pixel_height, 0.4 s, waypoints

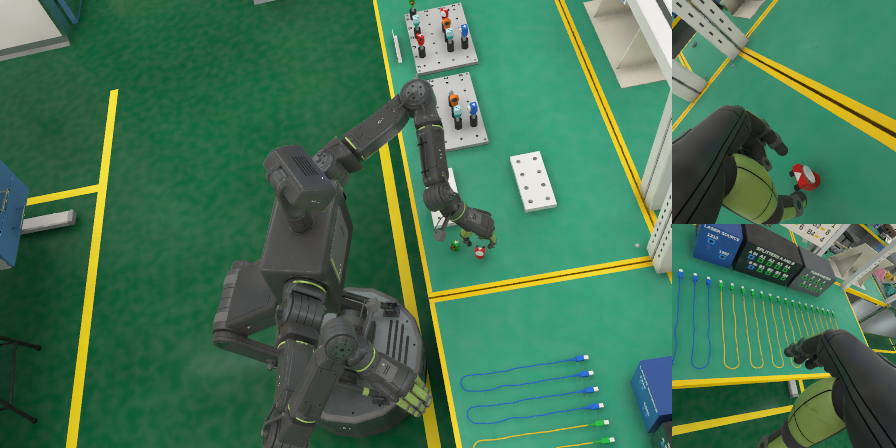R -127 1419 493, 0 100 0, 88 0 -48, 96, tips 15 -12 123, 21 106 124, 4 106 125, -13 107 122, -28 104 102. L 87 1685 981, 0 100 0, -97 0 25, 26, tips 15 -18 124, 15 -75 125, 6 -43 74, -10 -40 66, -21 -39 59. Camera 1750, -16 83 54, 98 19 0

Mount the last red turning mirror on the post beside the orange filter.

R401386331500500500500 L479250030500500500501t500501500i500500500m500500500r500500499l500500500
